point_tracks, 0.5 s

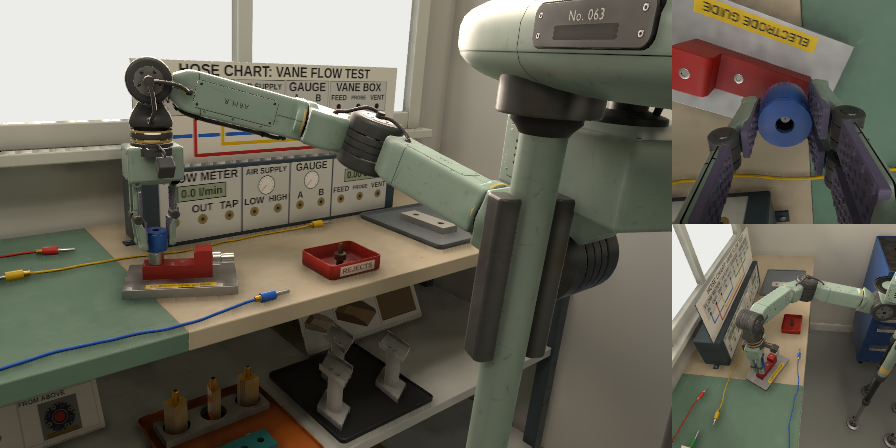R -294 17 902, -5 95 29, -85 11 -51, 34. Base. Camera 392, 5 -95 -30
0: (151.8, 161.1, 0.867)
1: (171.7, 231.7, 0.916)
2: (138.0, 235.7, 0.888)
base: (0.000, 0.000, 0.000)

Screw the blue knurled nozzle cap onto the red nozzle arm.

0: (152.2, 167.9, 0.870)
1: (170.8, 238.0, 0.918)
2: (139.5, 241.9, 0.892)
